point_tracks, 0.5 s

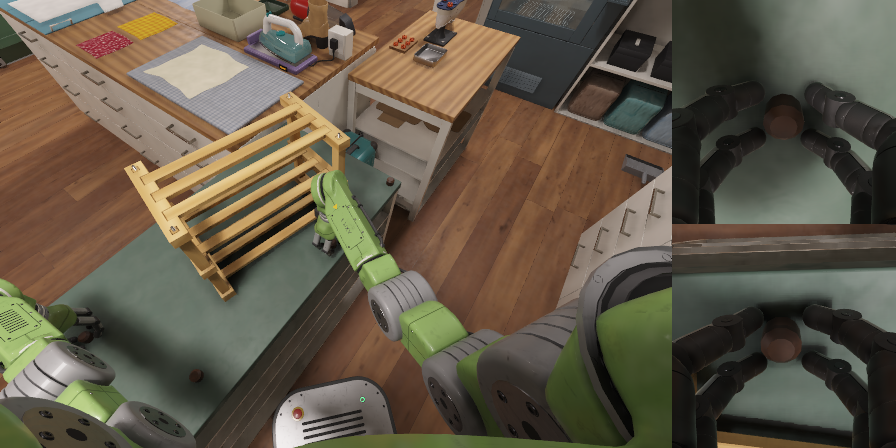R -14 56 900, 0 54 84, -60 67 -44, 25, tips 18 -21 146, 18 20 146, -18 21 147, -18 -21 147. L -634 284 749, 0 55 83, -60 67 -44, 25, tips 18 21 147, 18 -21 147, -18 -21 147, -18 21 147. Base. Camera 800, 0 -55 -84
0: (330.0, 219.7, 0.799)
1: (334.9, 236.5, 0.910)
2: (325.8, 246.9, 0.890)
3: (0.018, -0.021, 0.146)
4: (0.018, 0.020, 0.146)
5: (-0.018, 0.021, 0.147)
6: (-0.018, -0.021, 0.147)
10: (44.4, 322.8, 0.649)
11: (74.2, 343.5, 0.739)
12: (91.7, 328.4, 0.759)
13: (0.018, 0.021, 0.147)
14: (0.018, -0.021, 0.147)
15: (-0.018, -0.021, 0.147)
16: (-0.018, 0.021, 0.147)
base: (0.000, 0.000, 0.000)

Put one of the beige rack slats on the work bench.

0: (330.2, 217.4, 0.791)
1: (335.1, 234.7, 0.901)
2: (325.9, 245.1, 0.882)
3: (0.018, -0.021, 0.147)
6: (-0.018, -0.021, 0.146)
10: (22.2, 301.1, 0.583)
11: (52.2, 326.9, 0.673)
12: (83.7, 306.8, 0.697)
13: (0.018, 0.032, 0.147)
14: (0.018, -0.032, 0.147)
15: (-0.018, -0.032, 0.147)
16: (-0.018, 0.032, 0.147)
